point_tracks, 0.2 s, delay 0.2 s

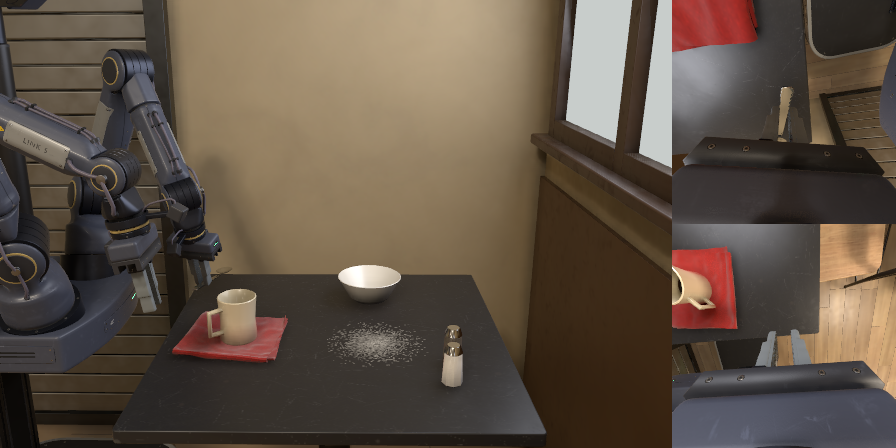R -309 129 1108, 18 94 28, -2 29 -96, 20. L -311 128 1548, 10 84 54, -95 -9 30, 12. Camera 1365, -1 -96 -29
0: (130.7, 232.9, 1.074)
1: (153.4, 295.5, 1.127)
2: (146.5, 305.0, 1.089)
10: (191.0, 235.4, 1.483)
11: (195.8, 277.0, 1.553)
12: (208.1, 278.6, 1.543)

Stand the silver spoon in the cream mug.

0: (130.8, 232.9, 1.074)
1: (153.5, 295.5, 1.127)
2: (146.7, 305.1, 1.089)
10: (195.6, 200.0, 1.467)
11: (197.6, 249.1, 1.515)
12: (205.4, 249.9, 1.509)
